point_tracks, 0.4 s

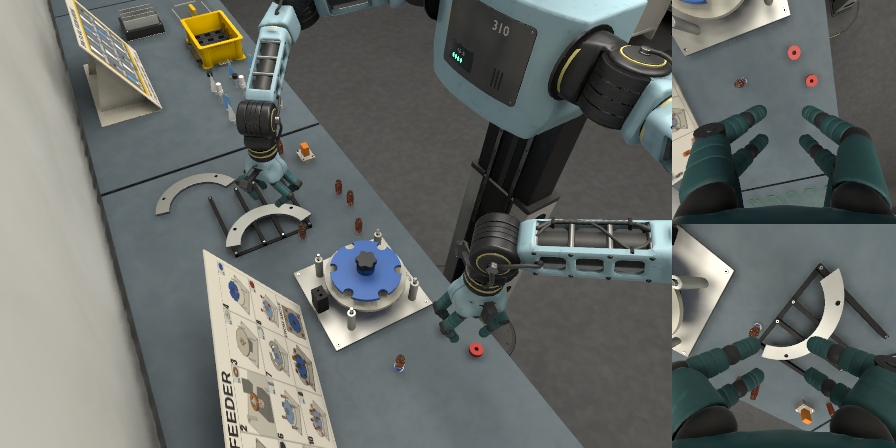R -148 -58 1065, 2 66 75, -92 -28 27, 41, tips 19 -28 113, 19 28 113, -19 29 113, -19 -28 113. L 223 172 798, 2 65 76, 99 -14 9, 36, tips 18 26 131, 19 -26 131, -19 -26 131, -19 26 131. Base. Camera 1753, -2 -65 -76
0: (263.4, 157.6, 0.975)
1: (282.3, 201.1, 1.057)
2: (258.9, 194.0, 1.074)
3: (0.019, -0.028, 0.113)
4: (0.019, 0.028, 0.113)
5: (-0.019, 0.029, 0.113)
6: (-0.019, -0.028, 0.113)
10: (479.7, 284.9, 0.707)
11: (480.4, 320.6, 0.801)
12: (449.1, 325.9, 0.796)
13: (0.018, 0.026, 0.131)
14: (0.019, -0.026, 0.131)
15: (-0.019, -0.026, 0.131)
16: (-0.019, 0.026, 0.131)
base: (0.000, 0.000, 0.000)

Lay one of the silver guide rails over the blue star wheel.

0: (253.8, 154.2, 1.007)
1: (270.0, 199.2, 1.084)
2: (252.8, 187.1, 1.111)
4: (0.019, 0.029, 0.113)
10: (479.6, 284.7, 0.707)
11: (480.3, 320.5, 0.801)
12: (449.1, 325.8, 0.796)
14: (0.019, -0.025, 0.131)
16: (-0.019, 0.026, 0.130)
